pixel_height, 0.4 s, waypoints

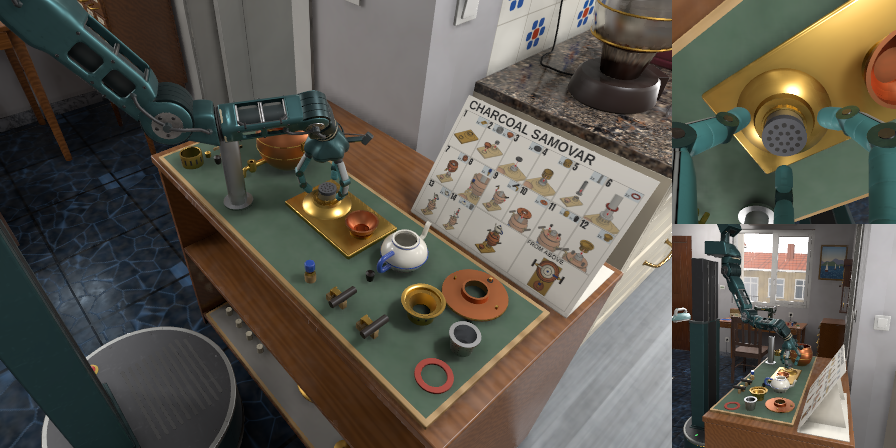R -19 697 910, 1 100 1, -36 1 -93, 70, tips 0 -43 152, 38 22 153, -38 22 152. Base. Camera 778, 0 67 74, 100 0 0

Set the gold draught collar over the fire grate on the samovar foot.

R327169113500459496501t500500500i500500500m500500500 B500500500
